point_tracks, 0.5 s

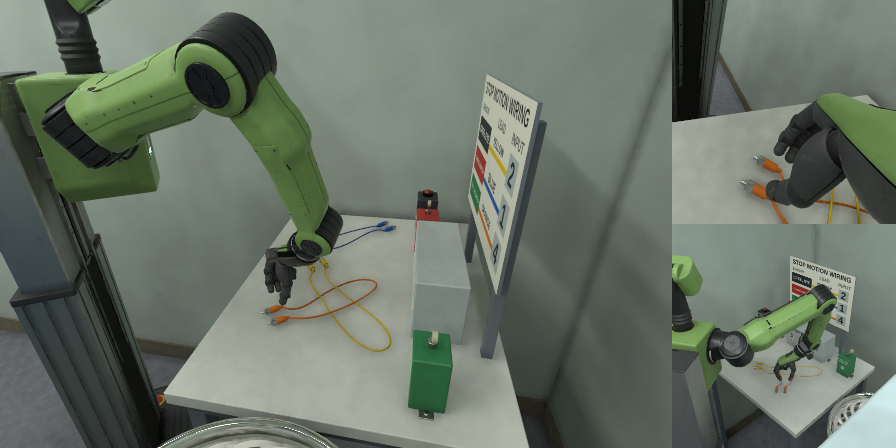R -119 143 763, -14 90 41, -49 -43 76, 28, tips 15 25 125, 24 68 125, 7 68 125, -10 40 67. Base. Camera 1406, -2 -89 -45
0: (282.5, 240.9, 0.714)
1: (282.3, 298.3, 0.745)
2: (273.7, 285.1, 0.782)
3: (0.015, 0.025, 0.125)
4: (0.024, 0.068, 0.125)
5: (0.007, 0.068, 0.125)
6: (-0.010, 0.040, 0.067)
base: (0.000, 0.000, 0.000)

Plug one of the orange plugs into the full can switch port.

0: (283.8, 252.8, 0.726)
1: (283.5, 308.7, 0.758)
2: (275.1, 295.3, 0.794)
5: (0.007, 0.069, 0.125)
